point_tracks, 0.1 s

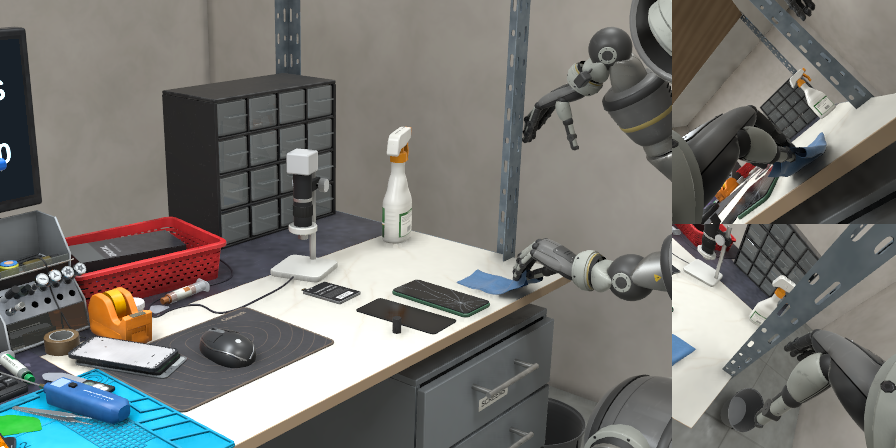R 396 -153 1709, 0 95 30, -74 -20 65, 81, tips 13 -10 103, 18 89 104, 3 90 105, -11 90 102, -24 88 86. L 323 84 1587, -55 49 68, 49 85 -21, 0, tips 11 -34 106, 17 -42 106, 3 -41 107, -10 -38 102, -23 -40 92. Camera 1344, 0 -95 -30
0: (553.7, 75.0, 1.673)
1: (573.7, 144.1, 1.677)
2: (525.5, 136.3, 1.742)
3: (0.013, -0.010, 0.103)
4: (0.018, 0.089, 0.104)
5: (0.003, 0.090, 0.105)
6: (-0.011, 0.090, 0.102)
7: (-0.024, 0.088, 0.086)
10: (574.2, 238.9, 1.506)
11: (526.5, 277.2, 1.585)
12: (520.2, 267.2, 1.589)
13: (0.011, -0.034, 0.106)
14: (0.017, -0.042, 0.106)
15: (0.003, -0.041, 0.107)
16: (-0.010, -0.038, 0.102)
17: (-0.023, -0.040, 0.092)

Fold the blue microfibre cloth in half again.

0: (553.6, 74.8, 1.673)
1: (573.6, 143.8, 1.677)
2: (525.4, 136.0, 1.742)
10: (563.7, 223.5, 1.514)
11: (523.9, 270.9, 1.587)
12: (516.3, 261.8, 1.593)
13: (0.014, -0.053, 0.099)
14: (0.016, -0.031, 0.102)
15: (0.004, -0.035, 0.103)
